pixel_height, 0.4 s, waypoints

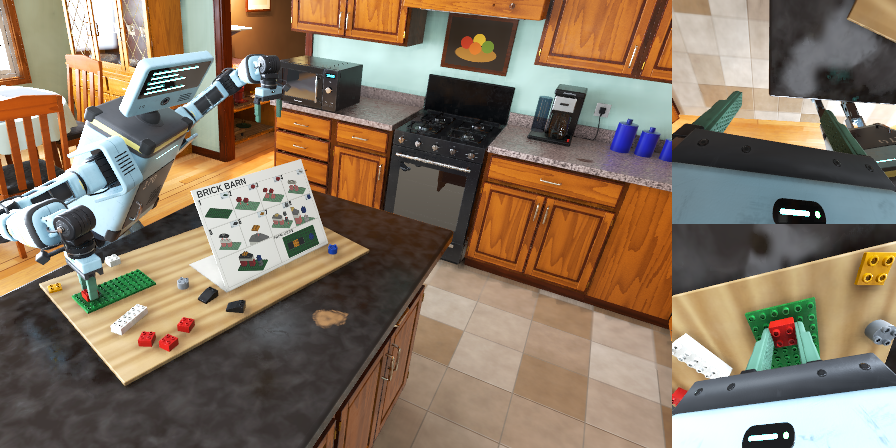R -600 788 1020, 0 100 0, -75 0 66, 31. L -242 538 1934, 0 100 0, -60 0 -80, 110. Base. Camera 831, 3 47 88, 100 -7 0

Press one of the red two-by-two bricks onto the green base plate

R089293034500500500469 L268116293 B500500500
